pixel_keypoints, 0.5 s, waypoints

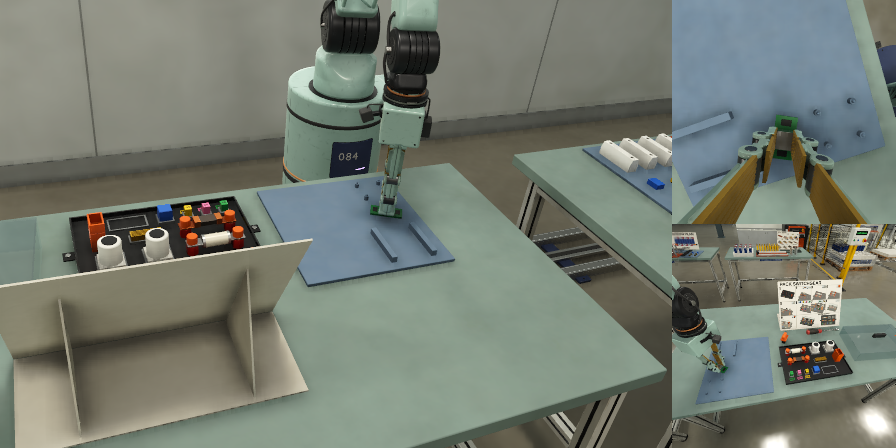R 113 -50 1487, -10 83 56, 10 -55 83, 23. Base. Camera 1617, 10 -82 -56

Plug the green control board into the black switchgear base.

R551378488543455495544448482 B500500500
